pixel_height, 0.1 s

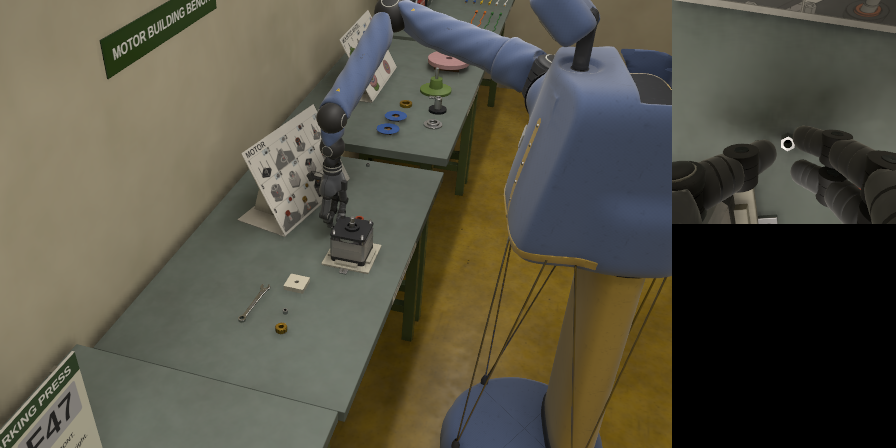R -14 1272 1899, 0 100 0, 44 0 90, 12, tips 0 -18 177, 15 16 178, -15 17 178. Base. Camera 1319, 0 56 83, 100 0 0

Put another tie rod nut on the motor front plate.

R332221035500500500499t500501500i500500500m500500500 B500500500
